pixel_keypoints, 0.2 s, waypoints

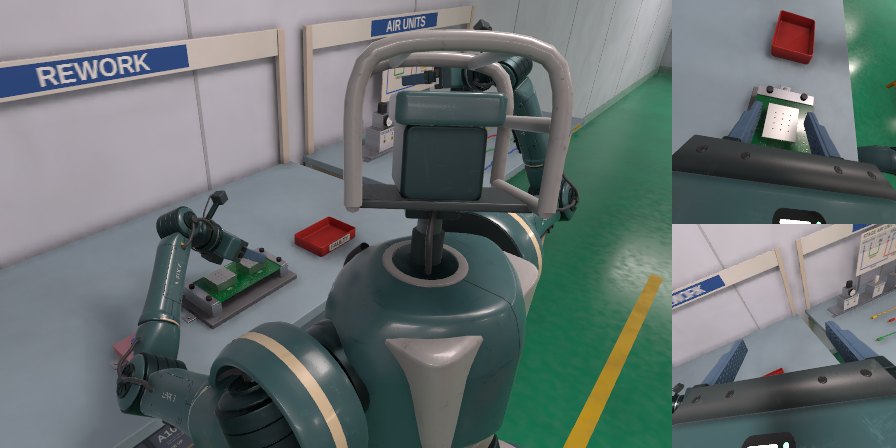R 200 -315 1032, -56 -16 81, 83 -21 52, 110. L -193 63 1063, 50 29 82, 75 32 -57, 60. Base. Camera 655, 1 -87 -49

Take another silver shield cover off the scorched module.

R633275500 L377529507424557509403540505 B500500500
